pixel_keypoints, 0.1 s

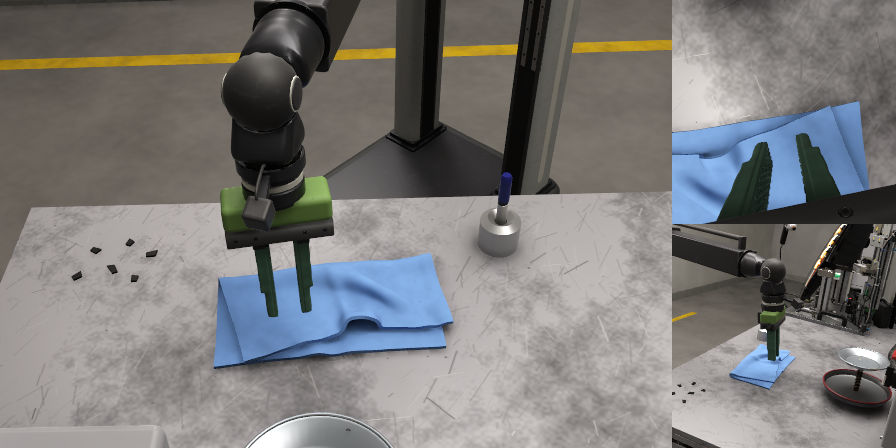R -53 85 916, 6 82 57, -99 13 -8, 26. Camera 756, -4 -73 -68

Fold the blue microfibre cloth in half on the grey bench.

R407482501441609502402621498
